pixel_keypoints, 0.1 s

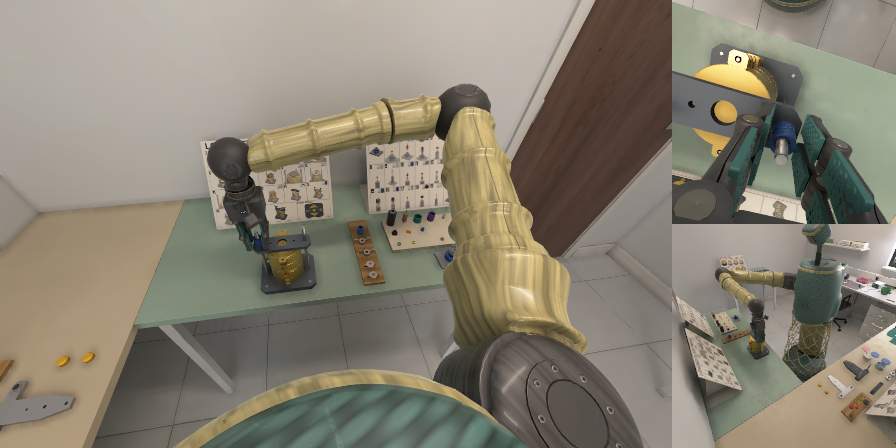R -205 38 688, 1 71 70, -99 11 -10, 29. Base. Head -33 44. Camera 1456, 0 -72 -70

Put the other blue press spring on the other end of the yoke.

R408462489429514491410518491 B500500500 E501500
